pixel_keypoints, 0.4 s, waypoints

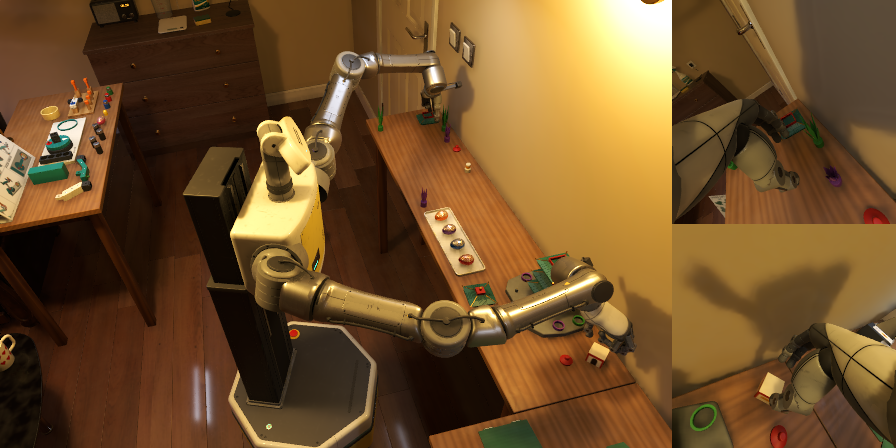R 663 284 1283, 16 66 74, 77 39 -51, 51, tips 13 18 134, 25 85 135, 7 85 135, -11 43 71. L 389 -436 2050, 19 72 67, 13 66 -74, 57, tips 13 -14 134, 25 -87 136, 7 -87 136, -11 -43 71. Base. Camera 1995, -8 -73 -68

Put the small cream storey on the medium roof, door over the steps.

R777631500750658501782682498t500500500i500501500m500500500r500500500 L588279561593324560588311558t500500500i500500500m500500500r500500500 B500500500
